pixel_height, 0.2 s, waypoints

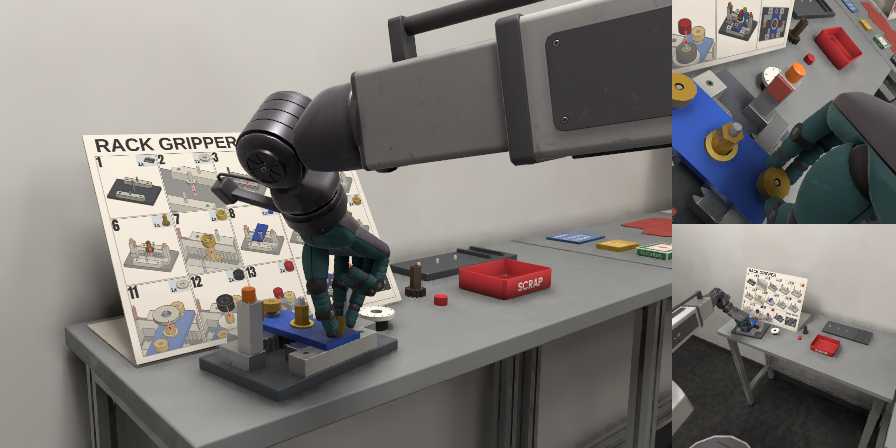R -1 216 669, 0 100 0, 55 0 84, 16, tips 10 31 121, 24 62 122, 6 61 122, -8 28 64, -17 31 56. Camera 280, 0 16 99, 100 1 0

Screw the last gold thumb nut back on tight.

R334316064500500500501t500499500i500500500m500501500r500500501l500500501
